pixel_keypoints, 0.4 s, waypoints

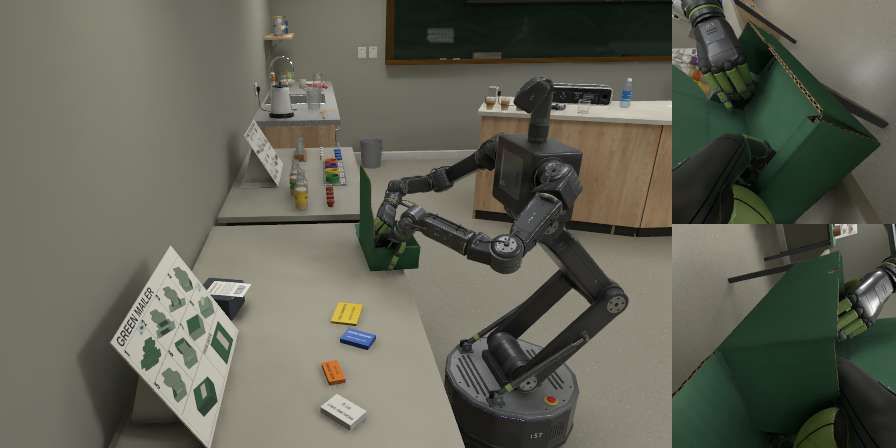R 146 53 1969, -61 77 20, 12 34 -93, 0, tips 14 34 122, 18 46 122, 5 46 125, -12 46 121, -28 87 110. L 176 129 1751, -32 91 26, 14 32 -94, 62, tips 15 -10 124, 21 -88 125, 4 -85 126, -13 -84 121, -27 -84 109. Base. Camera 1610, -1 -93 -38

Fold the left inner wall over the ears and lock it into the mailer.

R557487503537522503538525503t505525488i502490495m500491495r500496498l500501499 L562510498553564503548551497t500494500i500501500m500499500r500507500l500508500 B500500500
